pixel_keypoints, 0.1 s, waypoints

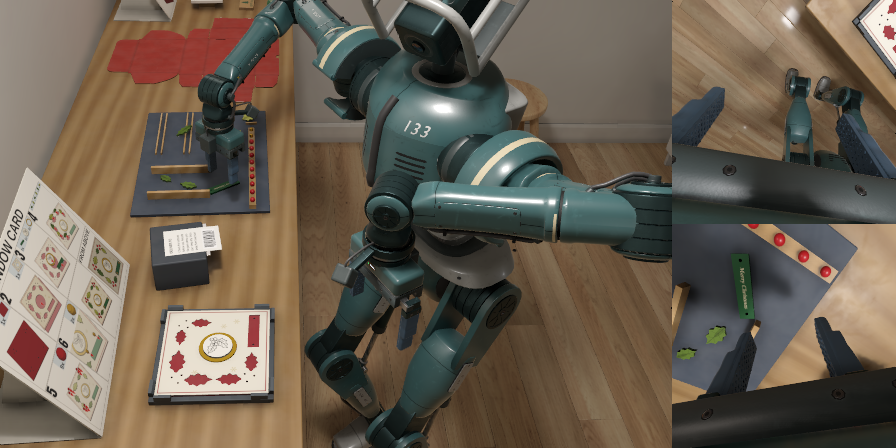R -258 -119 1643, -4 76 65, 76 44 -47, 59. L 64 129 1046, -4 76 65, -53 -57 63, 110. Base. Camera 1084, 4 -76 -65

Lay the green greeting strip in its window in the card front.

R396352549390403549407426544 L550541500518590500569676500 B500500500
